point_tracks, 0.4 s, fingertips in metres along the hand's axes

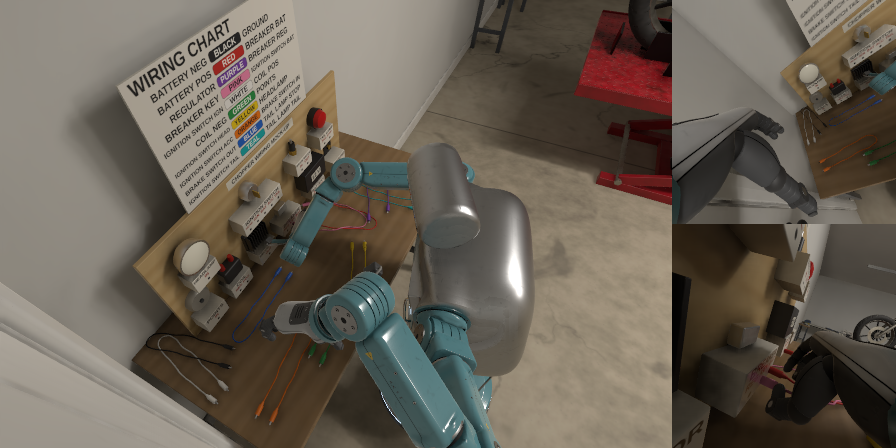R -130 2 1361, -19 8 98, 43 -89 16, 12, tips 18 27 106, 17 66 108, 7 43 74. L -54 197 673, 6 62 78, 97 15 -20, 96, tips 15 12 123, 21 -106 124, 4 -106 125. Base. Camera 1927, -6 -62 -78
0: (301.5, 220.6, 1.243)
1: (295.9, 227.7, 1.358)
2: (300.0, 219.5, 1.363)
3 thumb: (0.018, 0.027, 0.106)
4 index: (0.017, 0.066, 0.108)
5 middle: (0.007, 0.043, 0.074)
10: (294.1, 304.6, 0.580)
11: (336.5, 343.4, 0.662)
12: (273.1, 329.2, 0.685)
13 thumb: (0.015, 0.012, 0.123)
14 index: (0.021, -0.106, 0.124)
15 middle: (0.004, -0.106, 0.125)
base: (0.000, 0.000, 0.000)

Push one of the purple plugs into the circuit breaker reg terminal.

0: (310.5, 213.6, 1.244)
1: (300.9, 225.9, 1.351)
2: (303.7, 217.4, 1.360)
5 middle: (0.007, 0.044, 0.074)
10: (294.2, 304.6, 0.580)
11: (336.5, 343.3, 0.662)
12: (273.1, 329.1, 0.685)
